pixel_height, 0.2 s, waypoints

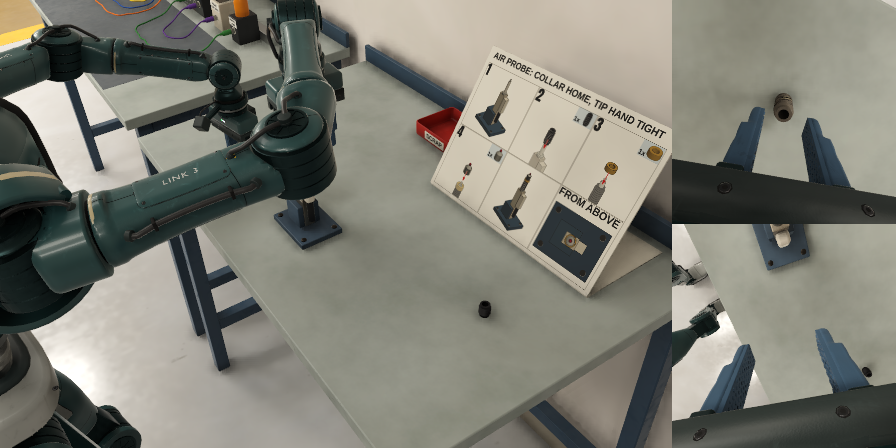R -82 591 953, 1 100 0, 89 -1 45, 58. L -254 784 1211, 0 100 0, -66 0 75, 37. Base. Camera 850, -4 62 78, 100 7 0

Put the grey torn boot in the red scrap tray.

R318160260499500501503 L240160067
